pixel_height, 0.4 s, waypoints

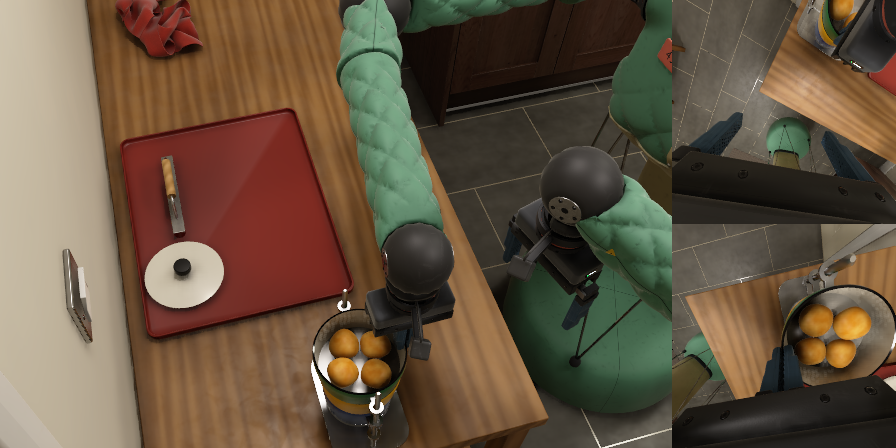R 98 993 521, -1 100 0, -96 -1 -28, 3. L 269 865 532, 0 100 0, -52 0 86, 110. Camera 1153, 0 81 59, 100 0 0

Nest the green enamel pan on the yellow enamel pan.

R403338160499500501497 L540285288500500500500
